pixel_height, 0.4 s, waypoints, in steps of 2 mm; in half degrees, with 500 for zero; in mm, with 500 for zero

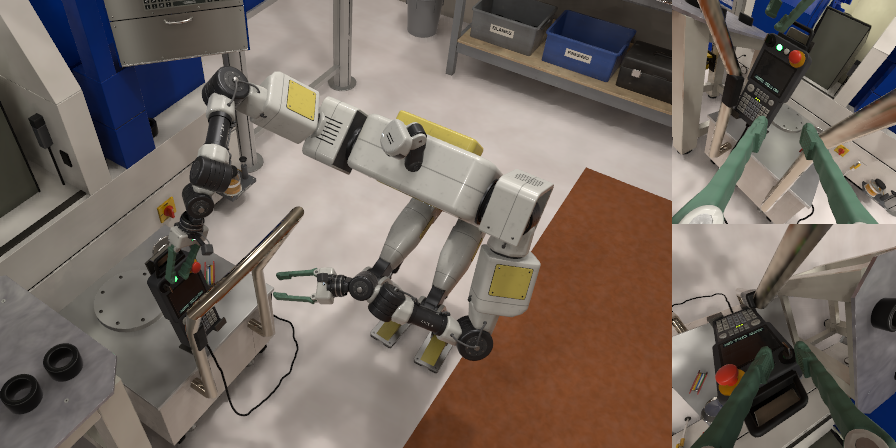R -435 1411 1146, -33 91 -25, -61 -41 -68, 30. L -161 1525 1196, -96 22 17, 11 -26 96, 46. Camera 2269, 0 73 69, 100 0 0

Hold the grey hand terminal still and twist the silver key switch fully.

R173284413500500500500 L238284360464508505500
